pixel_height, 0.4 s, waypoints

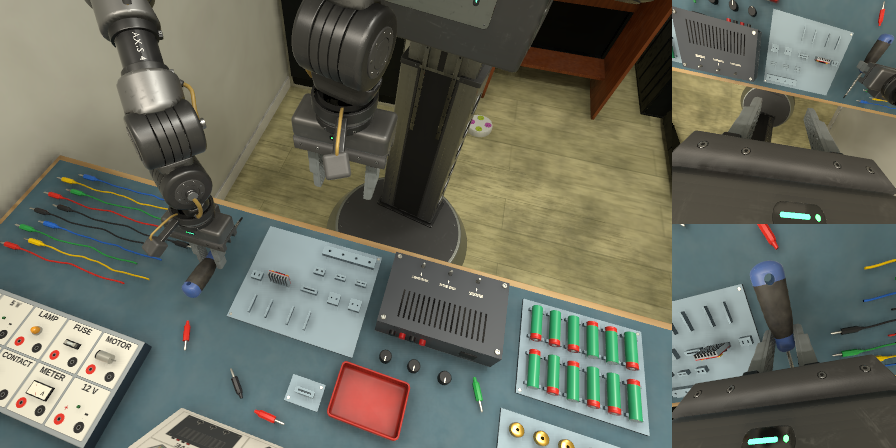R -246 654 328, -4 99 -15, -95 1 30, 27. L 4 417 324, 0 100 0, -95 0 32, 60. Base. Camera 719, -1 85 53, 100 2 0

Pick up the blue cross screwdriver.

R232250110461465499474 L343182302 B500500500
